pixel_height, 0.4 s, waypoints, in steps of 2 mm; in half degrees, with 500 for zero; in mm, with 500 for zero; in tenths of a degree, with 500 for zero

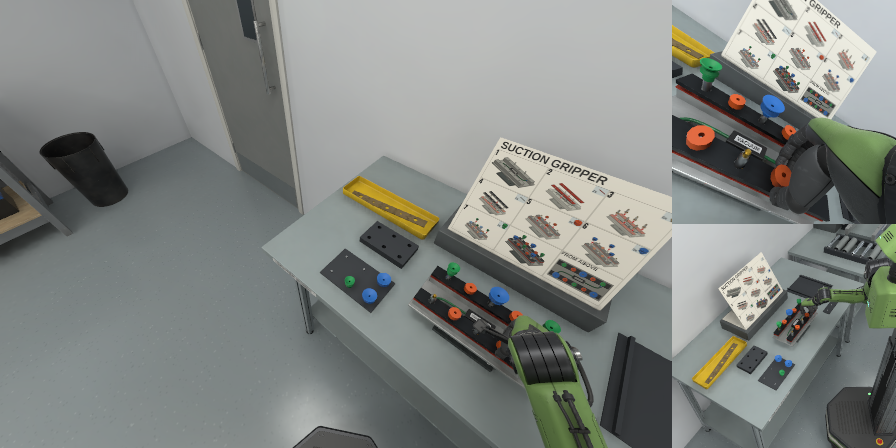R 371 630 205, 0 100 0, 75 0 66, 26, tips 15 26 124, 24 67 125, 6 66 125, -10 44 56. Base. Camera 1598, 0 74 67, 100 0 0

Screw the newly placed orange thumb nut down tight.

R507347484500504500503t500500500i500502500m500503500r500499505 B500500500
